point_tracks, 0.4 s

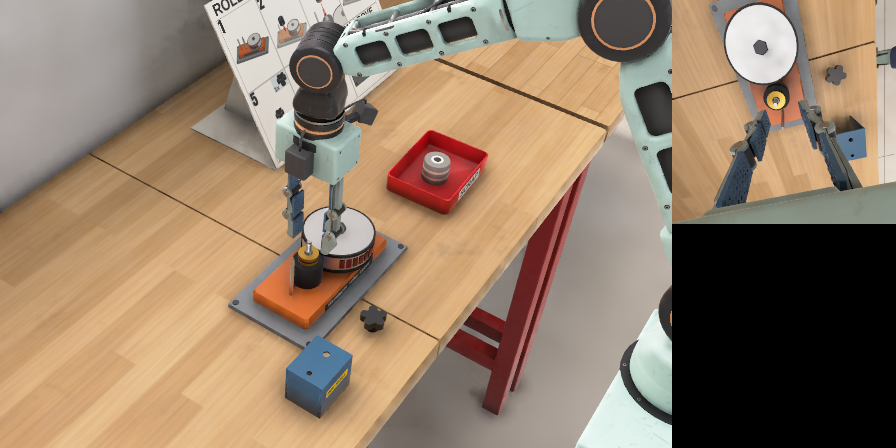R -33 8 1303, -6 74 68, 83 42 -38, 44. Base. Camera 1890, 7 -74 -67
0: (315.5, 161.6, 1.222)
1: (292.7, 219.3, 1.315)
2: (330.4, 238.5, 1.291)
base: (0.000, 0.000, 0.000)

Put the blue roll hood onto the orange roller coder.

0: (323.4, 197.4, 1.173)
1: (291.7, 250.8, 1.270)
2: (346.0, 279.5, 1.237)
